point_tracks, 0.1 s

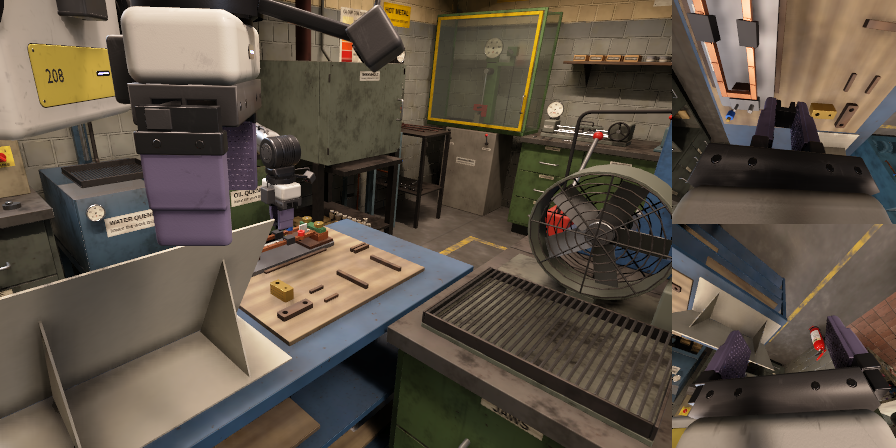R -79 -20 267, -2 93 37, 5 37 -93, 94. L -134 -6 1002, -3 93 37, 64 30 -70, 22. Base. Camera 510, 3 -93 -37
0: (196.8, -16.7, 0.223)
1: (231.5, 171.2, 0.320)
2: (190.4, 225.1, 0.214)
10: (279.8, 173.1, 0.958)
11: (285.6, 223.0, 0.988)
12: (276.3, 218.0, 1.017)
base: (0.000, 0.000, 0.000)

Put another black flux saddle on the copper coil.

0: (196.8, -17.4, 0.223)
1: (231.4, 170.8, 0.320)
2: (190.3, 224.3, 0.214)
10: (273.6, 173.4, 0.985)
11: (279.1, 221.6, 1.017)
12: (270.9, 217.6, 1.041)
